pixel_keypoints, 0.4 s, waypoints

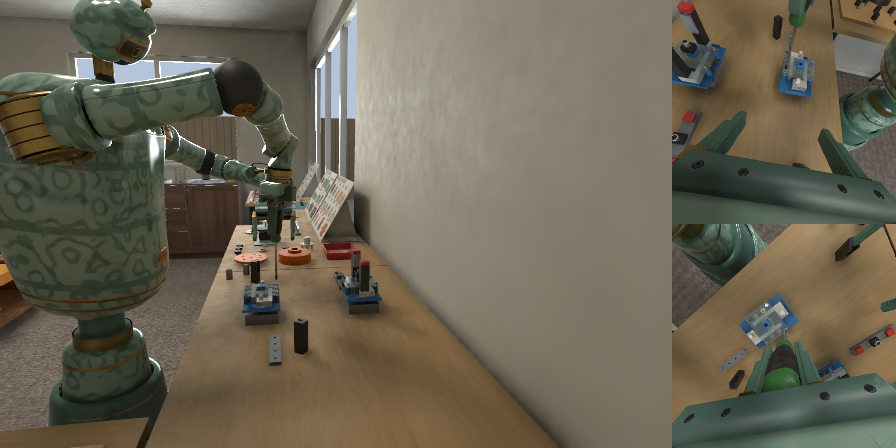R -156 12 1036, -10 97 23, 25 -20 95, 29. L -186 36 1218, 7 83 -55, -99 1 -11, 100. Base. Camera 1216, 1 -98 -20

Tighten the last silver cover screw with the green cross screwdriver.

R442435510440506514436504484 L438469500 B500500500
